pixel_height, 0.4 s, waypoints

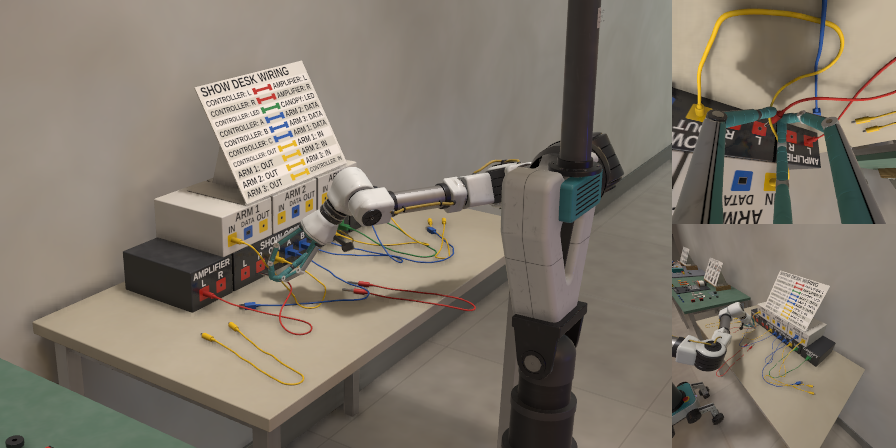R -134 891 2021, -61 79 8, -45 -26 -85, 7, tips 0 -19 198, -2 1 197, -8 1 201. Base. Camera 940, 0 35 94, 100 -1 0

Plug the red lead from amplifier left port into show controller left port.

R297270078499500500517t500518494i480486488m531486484 B500500500
